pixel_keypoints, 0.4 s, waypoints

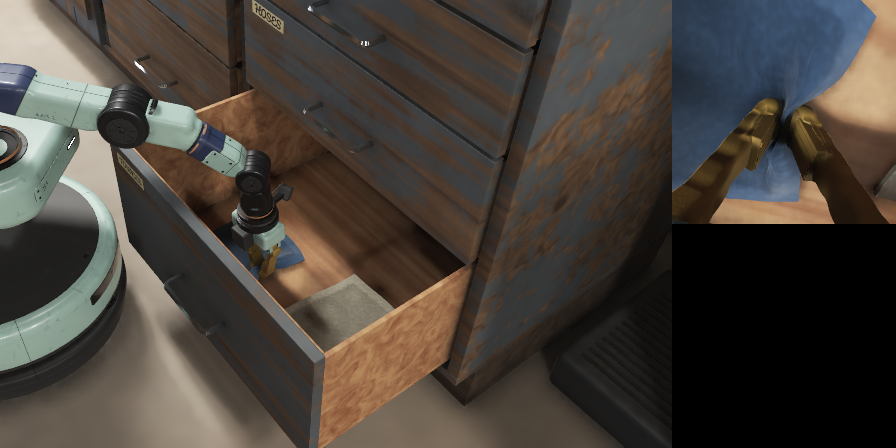R -130 73 1298, -1 68 73, 70 52 -48, 5. Camera 1132, 6 -71 -70

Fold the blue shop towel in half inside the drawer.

R418472490418538490427547492
